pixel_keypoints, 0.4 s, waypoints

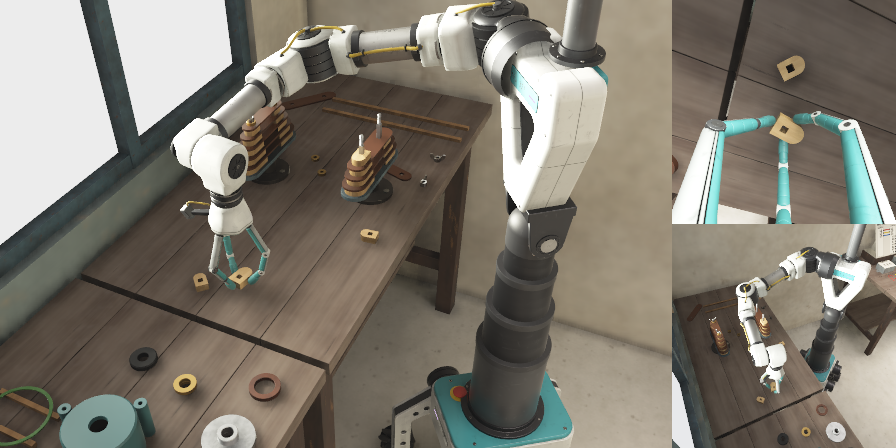R -197 112 1486, 3 78 63, 58 -53 62, 32, tips 0 -21 198, 21 11 199, -21 11 199. Base. Camera 1051, -3 -78 -63

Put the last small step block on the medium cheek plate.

R425419495424499498436484493t500502499i494498498m506498499
